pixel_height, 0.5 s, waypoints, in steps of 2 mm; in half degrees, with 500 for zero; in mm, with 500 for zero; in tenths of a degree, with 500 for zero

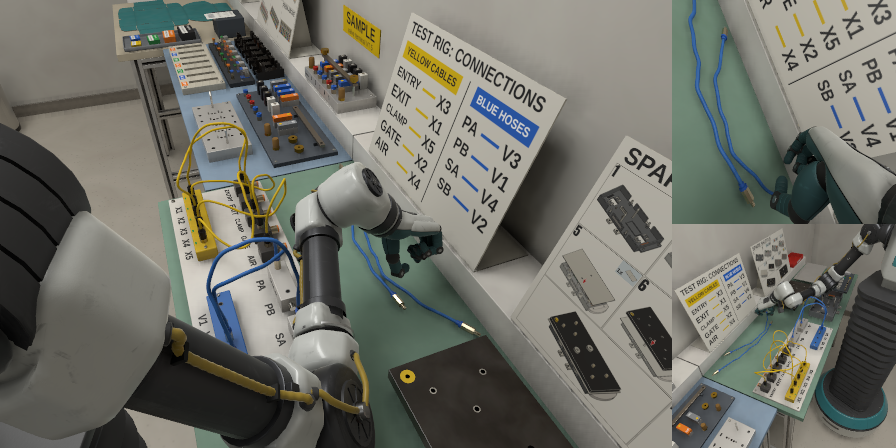R 132 569 564, 24 94 -22, 69 -1 72, 9, tips 18 30 106, 18 64 108, 6 43 74, -10 40 66, -21 40 59. Base. Camera 1480, 0 64 77, 100 0 0

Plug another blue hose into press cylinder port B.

R411280444498512499499t500500500i500500500m500500500r500500500l499500499 B500500500
